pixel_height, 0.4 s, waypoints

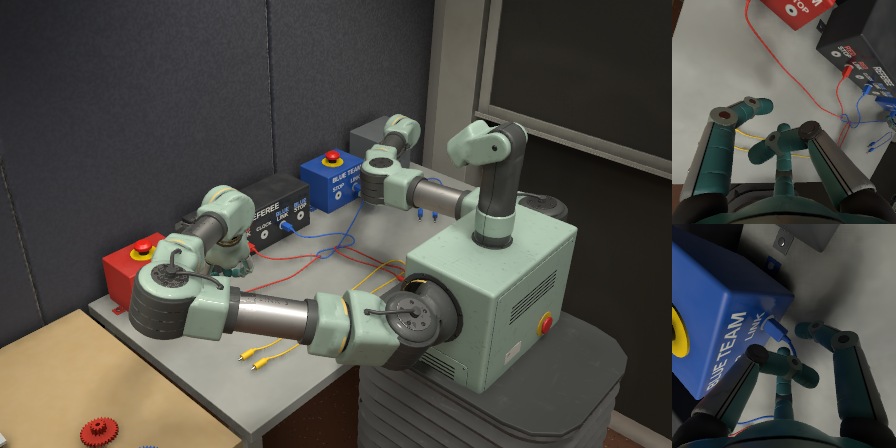R 85 973 1764, -37 87 34, 63 50 -59, 33, tips 0 28 102, 20 11 146, -19 11 147. L -224 862 1215, -15 87 48, -25 -50 83, 33, tips 0 -29 102, 20 -11 147, -19 -11 147. Base. Camera 1027, 0 53 85, 100 -1 0

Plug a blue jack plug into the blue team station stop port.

R370175096499505499501t500500500i500500500m500500500 L224267166500500500499t500500500i500500500m500500500 B500500500
